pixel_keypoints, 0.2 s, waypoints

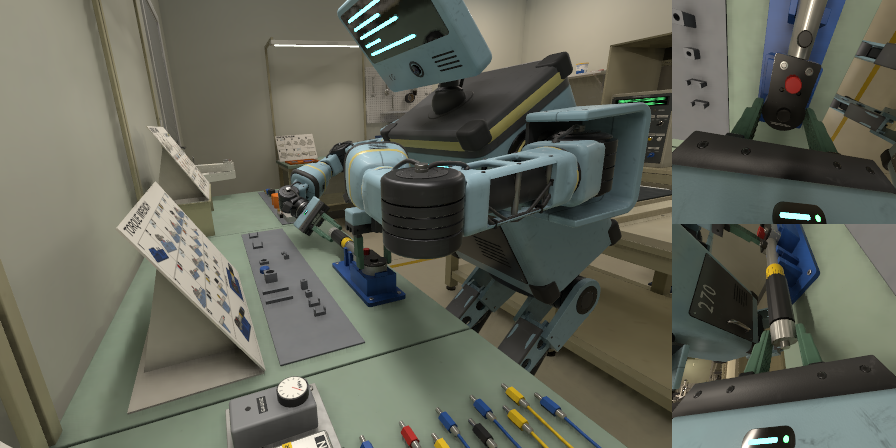R -8 25 1014, 70 51 -50, -59 81 -1, 33. L 84 80 759, 5 96 28, 94 -14 30, 56. Base. Camera 368, -6 -96 -28

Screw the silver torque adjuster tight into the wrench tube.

R470483499499507499494516499 L535474500550549498523556502 B500500500
